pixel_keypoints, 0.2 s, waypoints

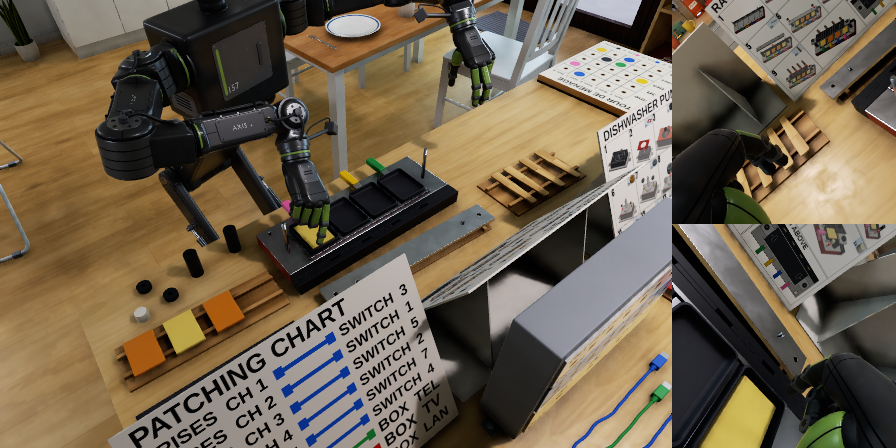R -61 2 968, -21 79 57, 59 57 -57, 59, tips 15 -4 124, 15 97 126, 6 43 73, -9 39 64, -21 39 59. L 311 -322 1128, 5 70 71, -44 -62 65, 88, tips 15 5 124, 24 -98 125, 6 -99 125, -10 -40 66, -21 -39 59. Base. Camera 767, -5 -70 -71

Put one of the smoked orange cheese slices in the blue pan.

R468424464448481472471518466t500499500i500501500m500500501r499500501l500500501 L635228501612285502642316498t500500500i500500500m500500500l499500500 B500500500
